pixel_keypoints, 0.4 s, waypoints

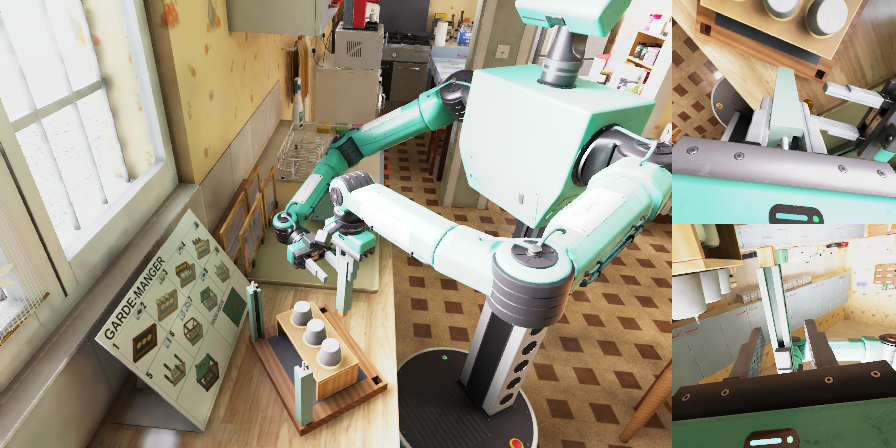R -9 119 1015, 60 52 -61, 79 -28 54, 44. L 24 106 941, -5 82 56, -67 -45 60, 26. Base. Camera 837, 4 -83 -56

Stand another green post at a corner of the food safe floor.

R472497536488553569503546572 L508502517501564503510566529 B500500500
